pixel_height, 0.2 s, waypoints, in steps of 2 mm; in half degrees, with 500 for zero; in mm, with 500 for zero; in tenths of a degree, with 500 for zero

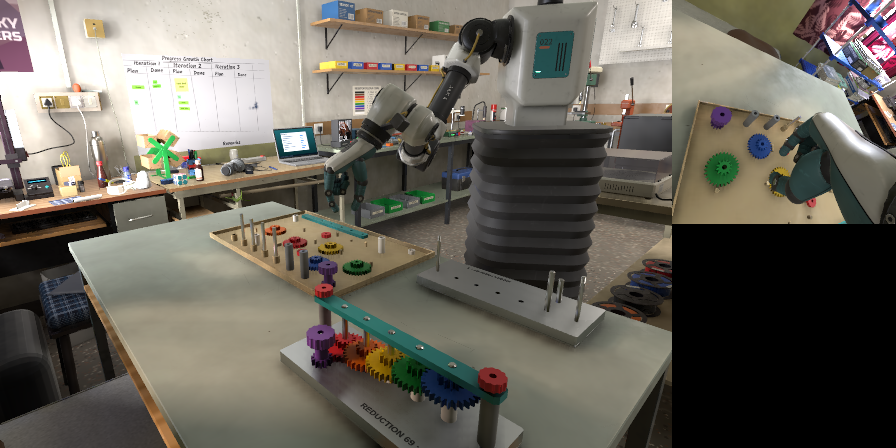R 13 212 808, 0 100 -1, -98 -1 -18, 13, tips 15 27 124, 15 67 125, 7 43 74, -10 41 66, -22 39 59. Base. Camera 1160, -1 30 95, 100 3 0

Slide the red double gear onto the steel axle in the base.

R329201474500504500500t500499500i500500500m500500500r500500500l500500500
